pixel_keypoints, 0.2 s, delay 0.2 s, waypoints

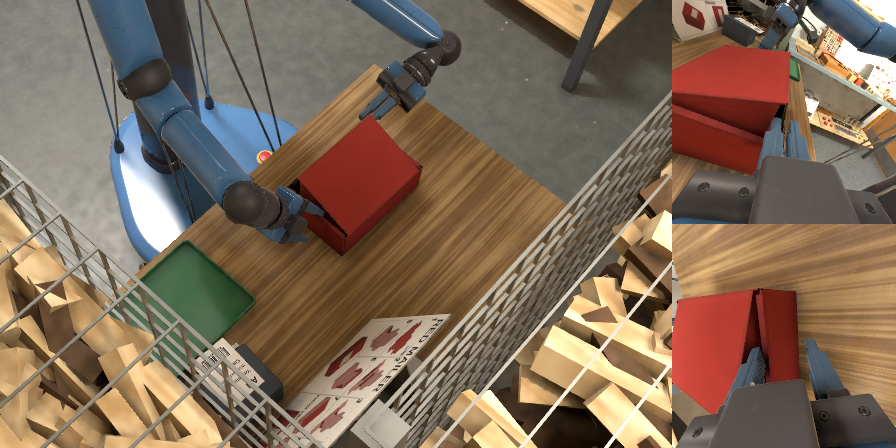R -55 -1 1881, 47 16 87, -51 85 12, 51. L 65 -218 1979, -72 67 -18, -69 -72 4, 9. Base. Camera 2503, 4 -48 -87

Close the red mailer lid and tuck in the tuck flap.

R439482503479479504462521502 L580274502534321502545339501 B500500500
